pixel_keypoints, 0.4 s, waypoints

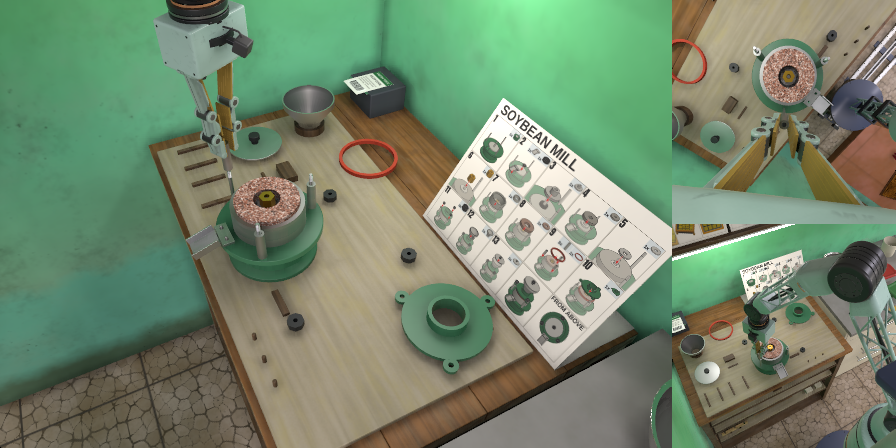R -207 -152 965, 0 70 71, -57 59 -58, 17. Base. Camera 835, 0 -70 -72

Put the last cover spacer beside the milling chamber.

R376296507392375504382387510 B500499500
